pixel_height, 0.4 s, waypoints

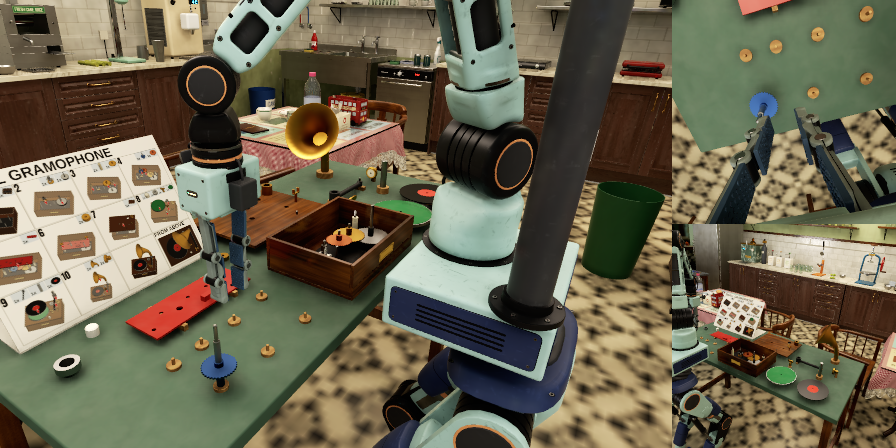R -145 359 563, 1 100 1, 53 -1 85, 30. Base. Camera 530, 1 42 91, 100 -3 0

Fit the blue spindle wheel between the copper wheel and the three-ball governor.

R216332106499500501500 B500500500
